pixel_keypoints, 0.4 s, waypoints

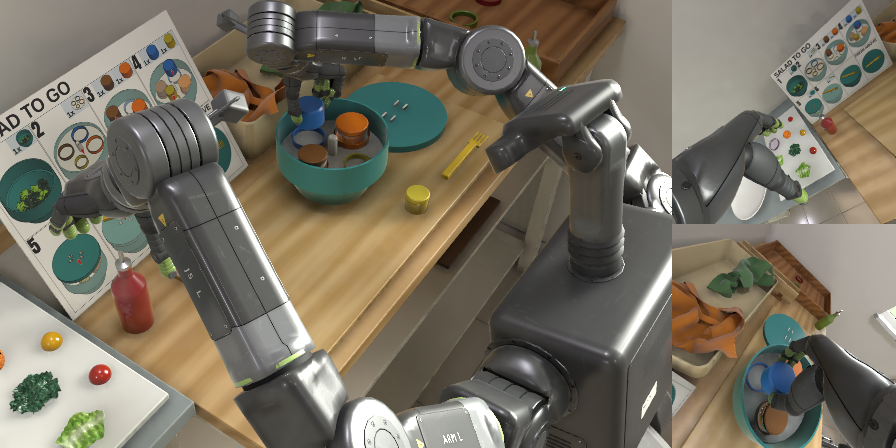R -43 -191 1316, -2 71 71, 59 -56 58, 44, tips 15 16 124, 24 75 126, 6 75 125, -10 42 56, -22 42 51. L -221 19 854, -2 70 72, 80 44 -41, 96, tips 15 12 123, 21 -106 124, 4 -106 125, -13 -107 122, -28 -104 102. Base. Camera 962, 2 -70 -71

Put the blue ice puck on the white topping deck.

R470248527461350530479329522t501515498i499492499m500493498r500500500l500500500 L272397501331563501256490501 B500500500
